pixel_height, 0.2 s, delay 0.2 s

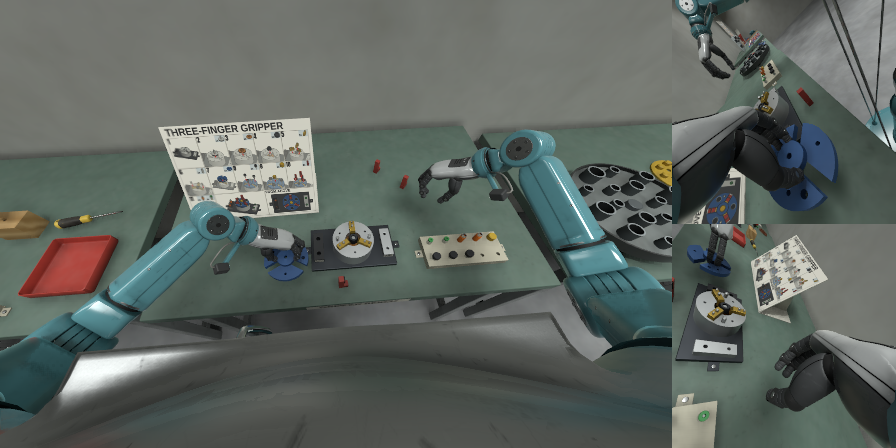R 267 480 391, 0 100 0, -82 1 58, 29, tips 15 25 125, 24 69 126, 6 69 126. L -139 567 249, 0 100 0, -98 0 -21, 39, tips 16 -19 124, 25 -73 126, 5 -74 124. Base. Camera 651, 0 85 53, 100 0 0

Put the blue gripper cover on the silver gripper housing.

R432194171500500500501t500500500i500500500m500500500 L314238128500499500485t504469491i497519495m500512496 B500500500
